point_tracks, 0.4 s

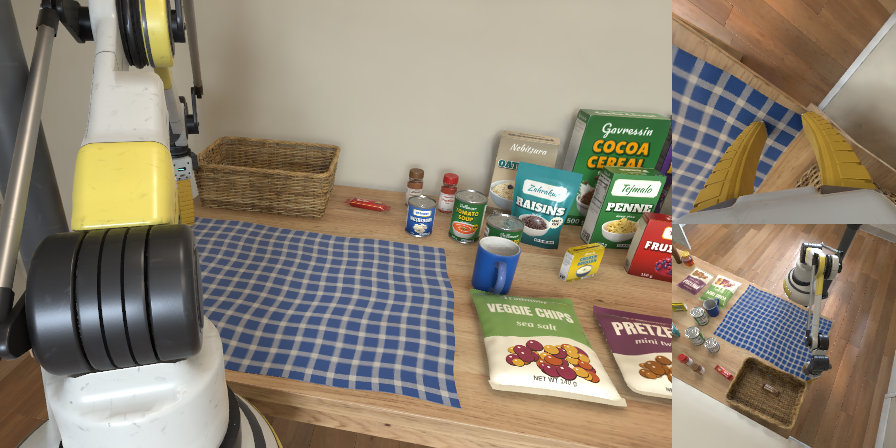R -377 -13 1117, -5 89 46, -57 -40 72, 54. Camera 1284, 5 -89 -46
0: (175.9, 171.6, 1.062)
1: (186.5, 223.6, 1.090)
2: (176.4, 211.8, 1.143)

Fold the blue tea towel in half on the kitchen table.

0: (176.2, 173.1, 1.062)
1: (186.1, 224.3, 1.094)
2: (177.4, 214.0, 1.140)
